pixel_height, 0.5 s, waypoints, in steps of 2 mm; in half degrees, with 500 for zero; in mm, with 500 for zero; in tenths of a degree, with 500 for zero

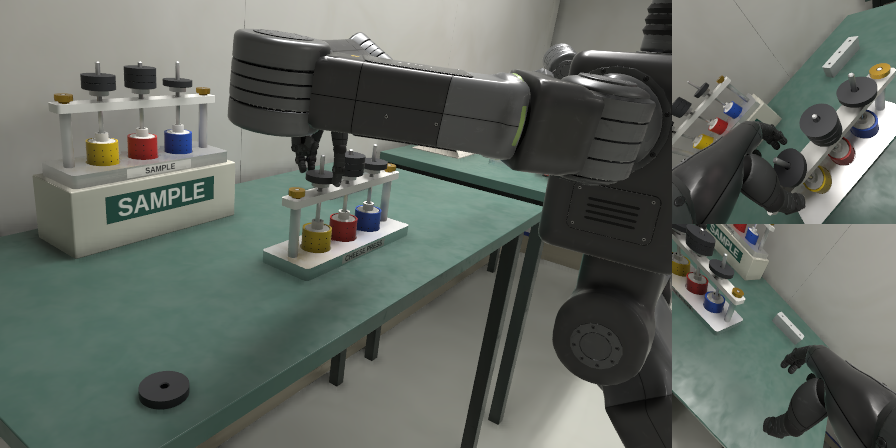R 374 240 1229, -1 100 1, -91 -2 41, 75, tips 15 2 124, 24 92 125, 6 92 125, -10 40 66, -21 39 60. L -4 254 949, 0 100 1, 59 1 -81, 76, tips 15 -1 124, 23 -92 125, 6 -92 126, -10 -40 65, -21 -39 59. Base. Camera 1272, 3 35 94, 100 -9 0

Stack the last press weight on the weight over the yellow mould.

R491147516500500500501t500499500m500500500r500500500l500500500 L321155523t500500500i500500500m500500500r500500501l500500501 B500500500
